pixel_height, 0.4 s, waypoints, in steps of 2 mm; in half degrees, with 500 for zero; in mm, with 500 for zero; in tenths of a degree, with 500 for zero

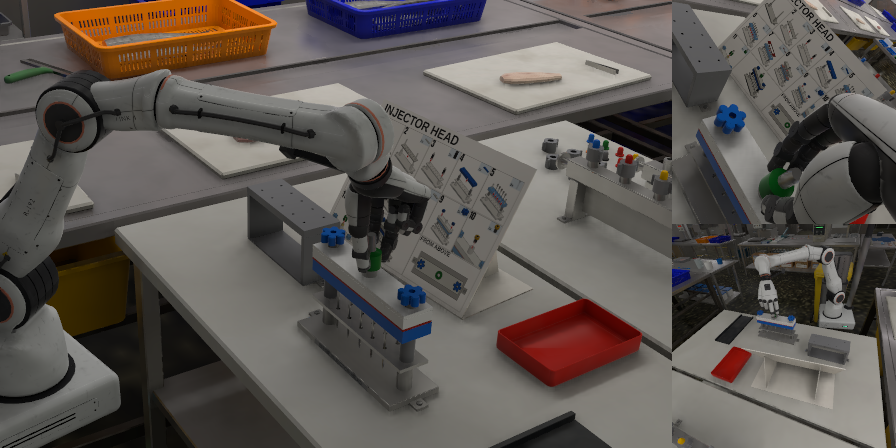R 85 757 1356, -1 100 1, 46 0 89, 24, tips 23 42 177, 35 88 178, 8 87 177, -15 61 79, -31 59 72. Base. Camera 1811, 2 46 89, 100 -4 0

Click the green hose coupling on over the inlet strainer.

R370253526500500500501t500499500i500501500m500501500r500500500l501500500 B500500500
